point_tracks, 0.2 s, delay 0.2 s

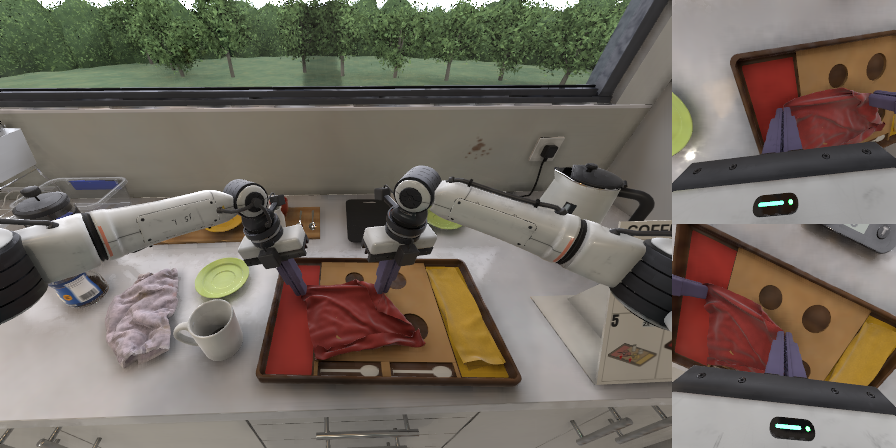R 103 139 587, -11 75 65, 96 -9 26, 3. L -84 150 613, 29 75 59, 96 -20 -22, 2. Base. Head -3 39. Camera 534, 0 -78 -63
0: (394.7, 248.2, 0.509)
1: (376.3, 286.0, 0.584)
2: (385.7, 284.5, 0.590)
10: (277.4, 251.9, 0.543)
11: (303.3, 286.8, 0.611)
12: (294.8, 288.1, 0.616)
base: (0.000, 0.000, 0.000)
head: (-0.053, 0.680)

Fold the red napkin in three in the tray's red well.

0: (397.2, 248.4, 0.509)
1: (378.3, 286.5, 0.583)
2: (388.6, 284.7, 0.590)
10: (276.8, 251.8, 0.543)
11: (302.2, 286.7, 0.612)
12: (294.2, 287.9, 0.616)
